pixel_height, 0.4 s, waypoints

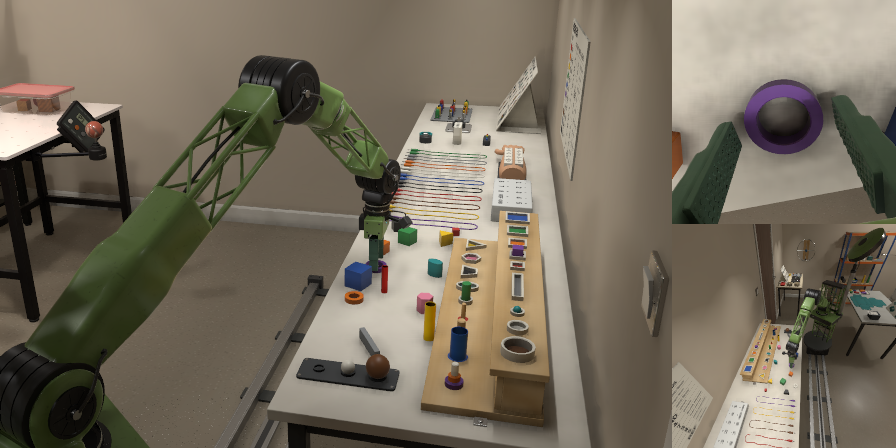R 103 807 1683, 0 100 0, -23 0 -97, 68. Base. Camera 826, 0 38 92, 100 0 0

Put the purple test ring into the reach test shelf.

R375265008500500500500 B500500500
